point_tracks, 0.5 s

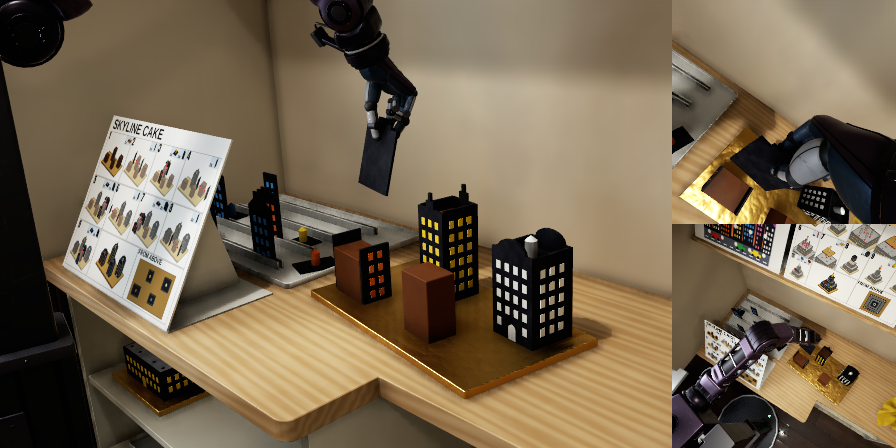R 69 -133 1142, -12 97 19, 86 1 51, 1, tips 13 31 104, 20 45 106, 5 45 106, -9 35 50, -18 34 45. Base. Camera 486, -8 -95 -31
0: (392.6, 51.8, 1.119)
1: (375.7, 133.1, 1.137)
2: (387.4, 134.0, 1.148)
3: (0.013, 0.031, 0.104)
4: (0.020, 0.045, 0.106)
5: (0.005, 0.045, 0.106)
6: (-0.009, 0.035, 0.050)
7: (-0.018, 0.034, 0.045)
base: (0.000, 0.000, 0.000)

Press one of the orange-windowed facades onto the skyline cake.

0: (393.9, 93.9, 1.146)
1: (380.3, 173.4, 1.158)
2: (391.2, 173.8, 1.169)
3: (0.013, 0.036, 0.103)
4: (0.020, 0.043, 0.105)
5: (0.005, 0.043, 0.104)
